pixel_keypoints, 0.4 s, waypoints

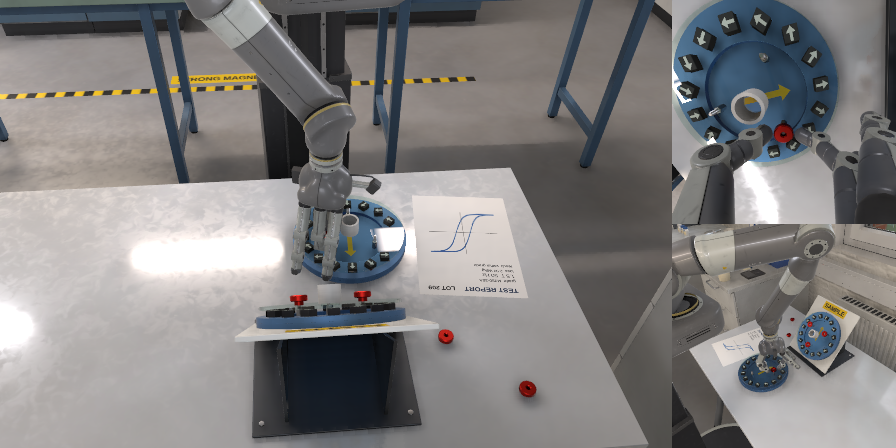R -20 17 1152, -1 72 69, -25 67 -70, 30, tips 0 -28 176, 30 106 172, 0 25 177, -30 107 171. Base. Camera 1600, 1 -73 -69

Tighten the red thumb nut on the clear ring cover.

R489443500487497502491525498t500499500i500517487m500502500r500511492 B500500500
